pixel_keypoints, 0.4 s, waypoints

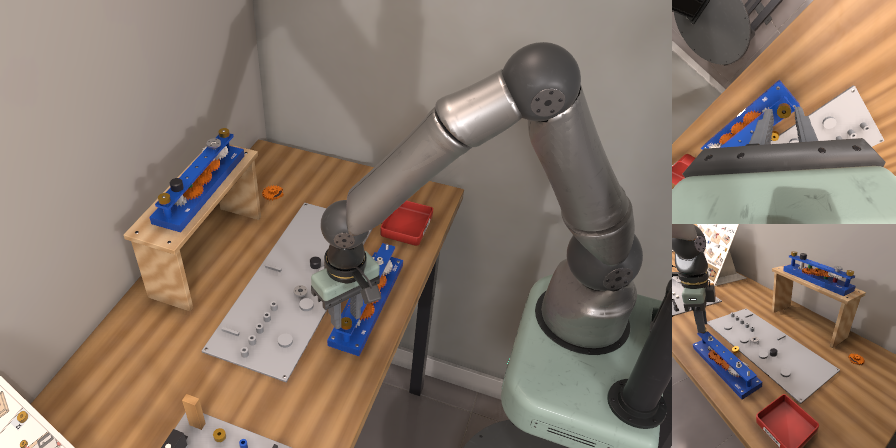R 18 165 1222, 1 73 68, -84 37 -39, 31. Camera 1025, -2 -74 -67

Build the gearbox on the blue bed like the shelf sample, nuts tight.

R508574506519631506498651504
